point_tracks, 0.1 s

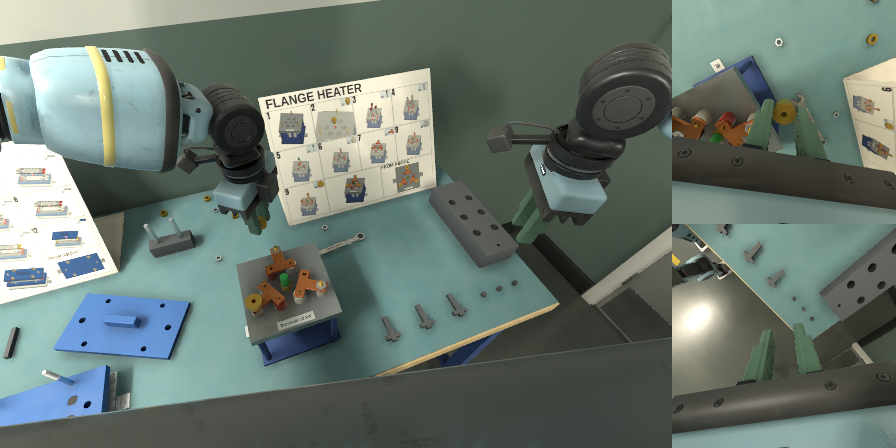R 279 5 466, 1 64 77, 17 -76 63, 23. L -139 -5 571, -1 63 78, 30 -74 60, 24. Base. Head -7 50. Camera 613, 0 -64 -77
0: (569.5, 162.2, 0.373)
1: (526.7, 237.5, 0.452)
2: (520.7, 215.3, 0.479)
10: (243.9, 169.8, 0.478)
11: (263.7, 211.5, 0.584)
12: (252.7, 229.4, 0.558)
base: (0.000, 0.000, 0.000)
head: (-0.121, 0.879)

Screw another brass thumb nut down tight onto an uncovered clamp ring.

0: (569.6, 162.0, 0.373)
1: (526.7, 237.3, 0.452)
2: (520.7, 215.0, 0.479)
10: (267.6, 183.7, 0.441)
11: (281.6, 231.0, 0.539)
12: (276.1, 239.8, 0.528)
